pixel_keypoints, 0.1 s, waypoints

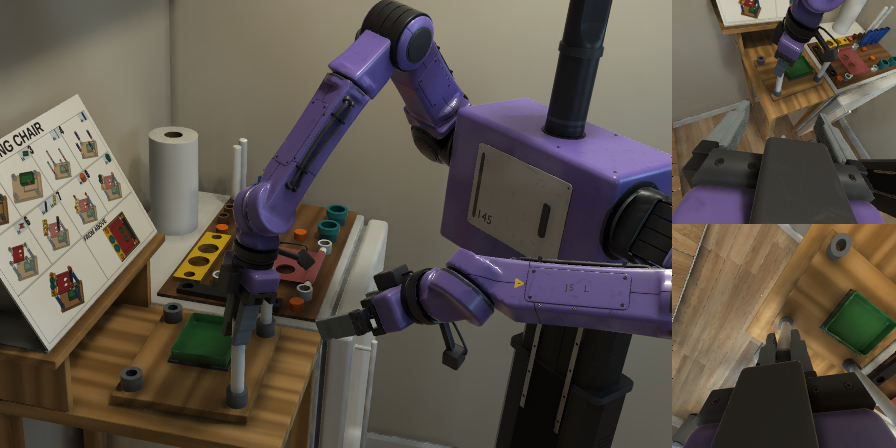R -156 170 1275, -24 92 32, -57 -40 72, 21. L 22 123 1108, -65 23 72, 66 -29 69, 94. Base. Camera 1735, 7 -90 -44

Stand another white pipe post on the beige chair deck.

R416555499406666500395650498 L579610501542610501488655501
